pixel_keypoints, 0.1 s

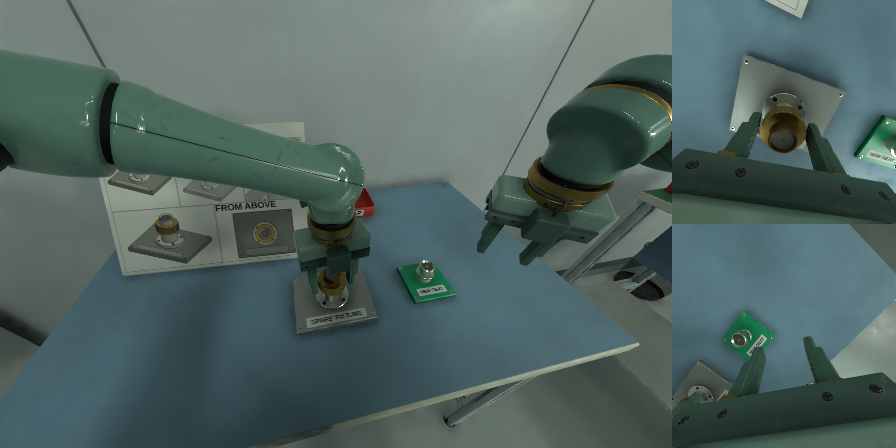R 269 42 358, 7 66 75, 90 27 -33, 50. L -6 105 412, 0 77 63, 96 -19 23, 57. Base. Camera 402, 0 -77 -64

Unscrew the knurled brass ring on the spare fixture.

R714452501 L495511502516588467475578537 B500500500
